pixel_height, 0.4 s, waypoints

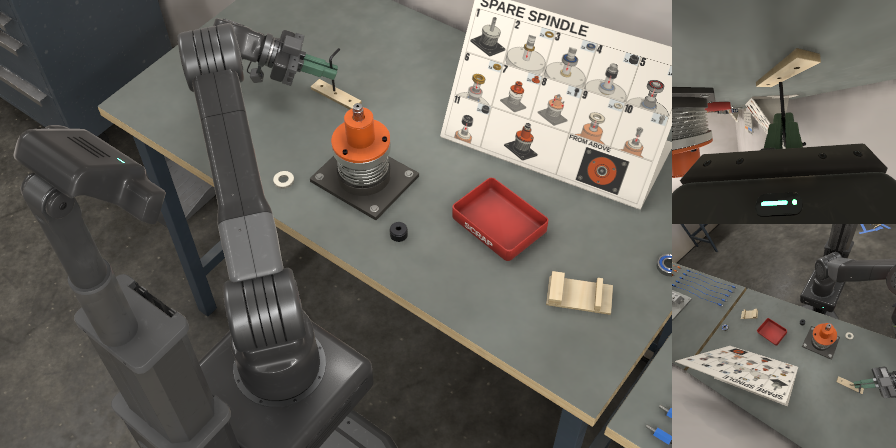R -120 1278 1424, 92 38 -11, 13 0 99, 4. Base. Camera 1349, -7 78 62, 100 9 0

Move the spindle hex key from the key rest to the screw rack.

R331070072500500500496 B500500500
